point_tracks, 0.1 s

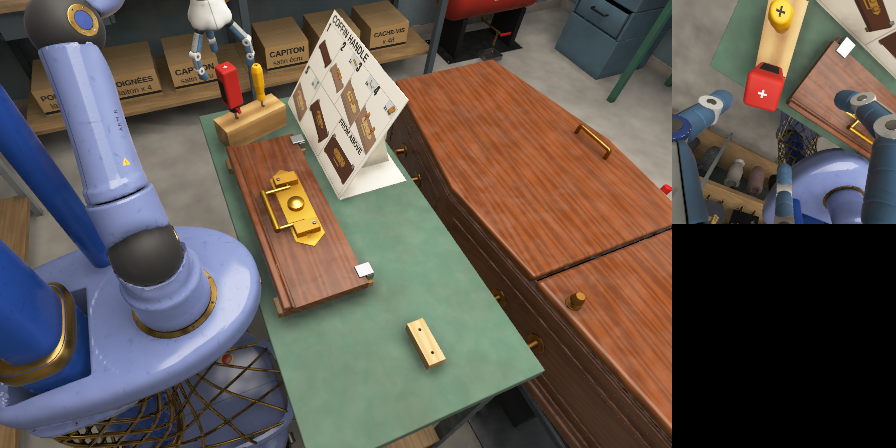R -262 -377 969, 3 58 81, 46 71 -53, 107, tips 0 -62 147, 53 31 147, -53 31 147. Base. Camera 809, 2 -61 -79
0: (206.7, 7.0, 0.872)
1: (212.7, 45.7, 1.003)
2: (230.0, 73.7, 0.936)
3: (0.000, -0.062, 0.147)
4: (0.053, 0.031, 0.147)
5: (-0.053, 0.031, 0.147)
base: (0.000, 0.000, 0.000)

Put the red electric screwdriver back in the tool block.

0: (197.7, 10.5, 0.838)
1: (205.0, 50.2, 0.969)
2: (222.4, 79.5, 0.901)
4: (0.054, 0.030, 0.147)
5: (-0.053, 0.030, 0.147)
